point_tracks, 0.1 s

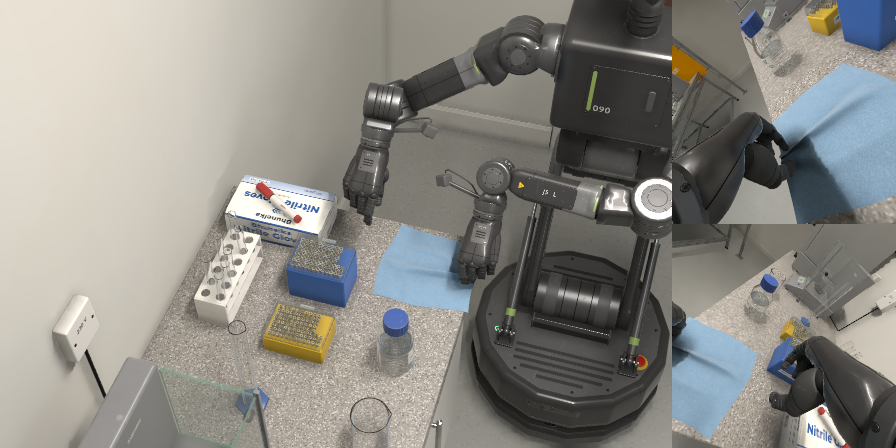R 75 -28 2005, 4 67 74, -36 70 -62, 25, tips 15 19 124, 15 75 125, 6 44 74, -10 40 66, -21 39 60. L 273 103 2050, 4 64 76, 34 -73 59, 7, tips 15 -31 123, 16 -62 123, 6 -43 68, -10 -40 61, -21 -40 55. Camera 1650, -4 -65 -76
0: (371.7, 166.9, 1.916)
1: (376.0, 201.6, 2.019)
2: (368.5, 217.1, 1.991)
3: (0.015, 0.019, 0.124)
4: (0.015, 0.075, 0.125)
5: (0.006, 0.044, 0.074)
6: (-0.010, 0.040, 0.066)
7: (-0.021, 0.039, 0.060)
10: (471.7, 236.1, 1.959)
11: (469.8, 268.2, 2.058)
12: (466.4, 278.0, 2.043)
13: (0.015, -0.031, 0.123)
14: (0.016, -0.062, 0.123)
15: (0.006, -0.043, 0.068)
16: (-0.010, -0.040, 0.061)
17: (-0.021, -0.040, 0.055)

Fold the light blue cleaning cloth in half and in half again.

0: (371.7, 167.0, 1.915)
1: (376.1, 201.7, 2.018)
2: (368.6, 217.2, 1.991)
10: (471.4, 237.7, 1.961)
11: (469.3, 270.8, 2.059)
12: (466.7, 278.4, 2.047)
13: (0.015, -0.036, 0.122)
14: (0.016, -0.058, 0.123)
15: (0.006, -0.043, 0.065)
16: (-0.010, -0.040, 0.059)
17: (-0.021, -0.040, 0.054)
